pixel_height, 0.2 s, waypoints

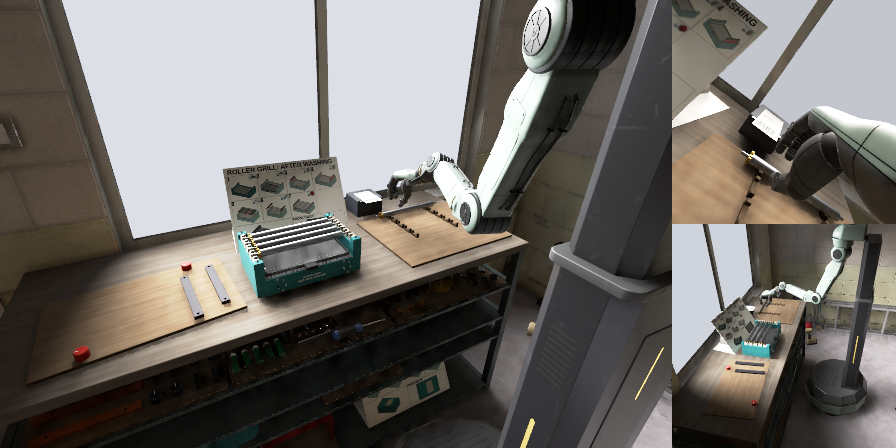R 233 525 1272, -14 95 27, -43 -30 85, 31, tips 20 31 148, 31 81 150, 8 81 150, -14 49 80. Base. Camera 633, 0 44 90, 100 1 0

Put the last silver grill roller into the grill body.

R403197101497501498499t500500500i500499500m500500500r500500500 B500500500
